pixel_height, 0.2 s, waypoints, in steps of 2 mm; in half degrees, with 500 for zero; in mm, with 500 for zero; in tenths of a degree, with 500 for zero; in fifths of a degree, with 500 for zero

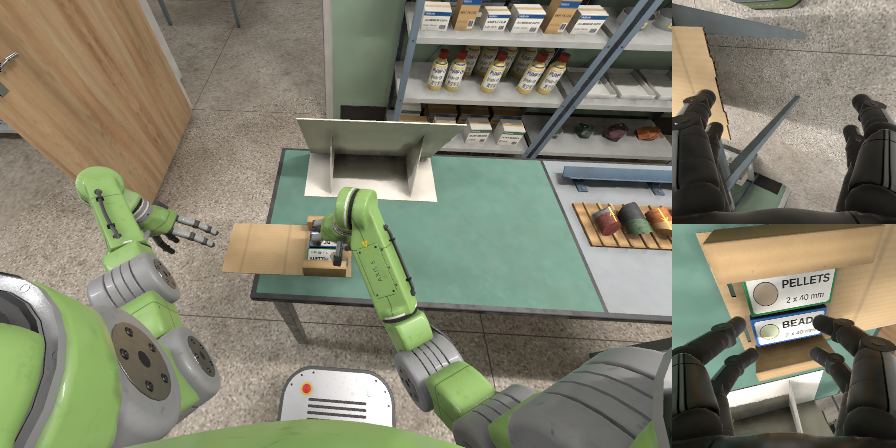R -9 680 375, -19 94 27, -97 -22 7, 63, tips 18 -44 147, 18 36 146, -18 35 146, -18 -36 147. L -407 721 388, 39 92 -2, -92 39 5, 126, tips 18 74 146, 18 -74 147, -18 -74 147, -18 74 147. Base. Head 4 58. Camera 1598, 0 85 53, 100 0 0

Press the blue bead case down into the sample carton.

R334236458508502506482t500510500i500488500m500488500r500512500 L192243434500500499500t500500500i500500500m500500500r500500500 B500500500
